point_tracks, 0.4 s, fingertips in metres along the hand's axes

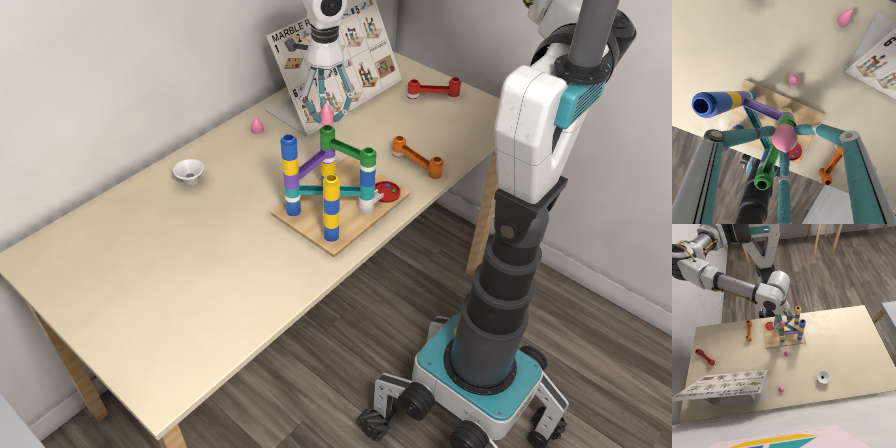R -24 -258 1474, 0 70 71, 75 -47 46, 32, tips 0 -21 198, 20 12 199, -19 12 199. Base. Camera 1873, 0 -70 -71
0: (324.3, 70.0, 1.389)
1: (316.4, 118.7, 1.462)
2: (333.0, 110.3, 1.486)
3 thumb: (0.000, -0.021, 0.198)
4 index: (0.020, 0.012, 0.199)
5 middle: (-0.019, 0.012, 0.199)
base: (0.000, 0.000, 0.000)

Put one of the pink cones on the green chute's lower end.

0: (324.3, 73.5, 1.395)
1: (318.8, 120.6, 1.472)
2: (330.6, 114.6, 1.489)
3 thumb: (0.000, -0.006, 0.194)
4 index: (-0.001, 0.001, 0.192)
5 middle: (0.002, 0.001, 0.191)
